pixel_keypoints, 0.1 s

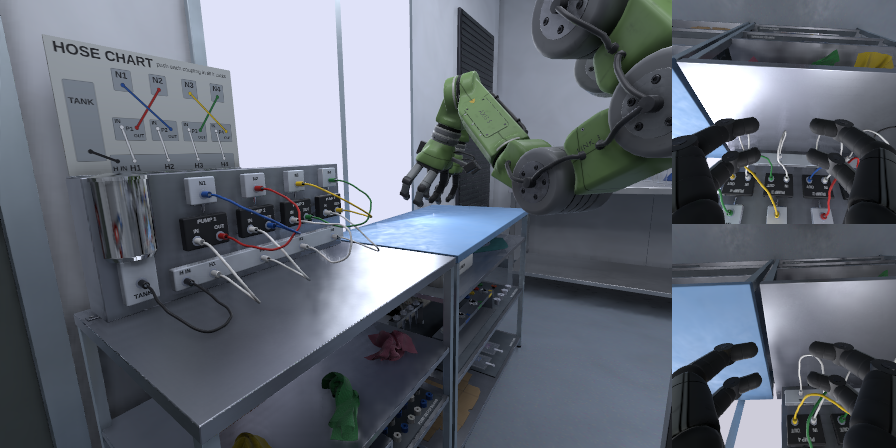R 305 -69 1017, -19 91 37, -64 17 -75, 50, tips 19 -33 132, 18 33 131, -18 33 132, -18 -33 132. L 198 -54 812, -27 86 43, -62 19 -76, 50, tips 19 33 132, 18 -33 132, -18 -33 132, -18 33 132. Base. Camera 1163, -5 -98 -18

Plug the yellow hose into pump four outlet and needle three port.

R610408504602463500593468507t500501499i500500500m500500500r500500500 L597397505571470502585463508t500500499i500500500m500500500r500500499 B501500500
